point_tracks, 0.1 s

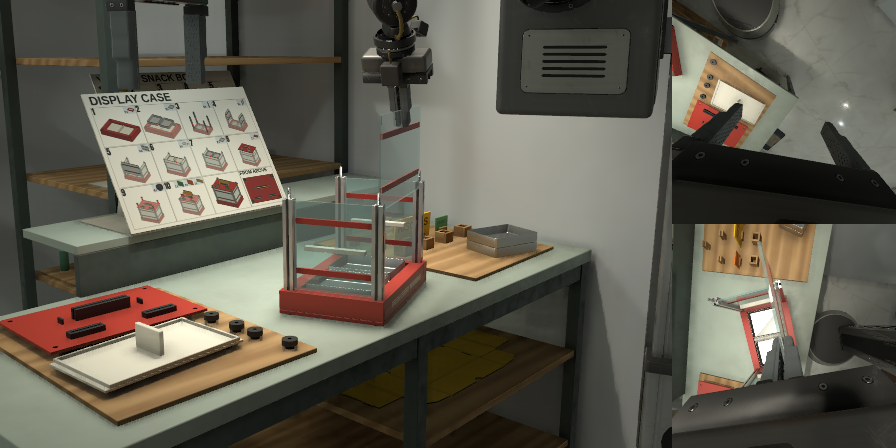R 114 -183 1359, 12 85 52, 93 8 -35, 4. L -179 -156 817, 0 98 22, -38 20 -90, 110. Base. Camera 454, 0 -98 -22
0: (395.0, 51.1, 1.297)
1: (394.3, 117.3, 1.364)
2: (407.5, 117.7, 1.355)
10: (157.3, -46.7, 0.791)
11: (124.4, 76.2, 0.759)
12: (196.7, 72.2, 0.876)
base: (0.000, 0.000, 0.000)

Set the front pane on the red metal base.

0: (394.6, 61.4, 1.301)
1: (395.0, 126.9, 1.367)
2: (406.1, 127.3, 1.360)
10: (157.0, -46.5, 0.791)
11: (124.2, 76.4, 0.759)
12: (196.5, 72.4, 0.876)
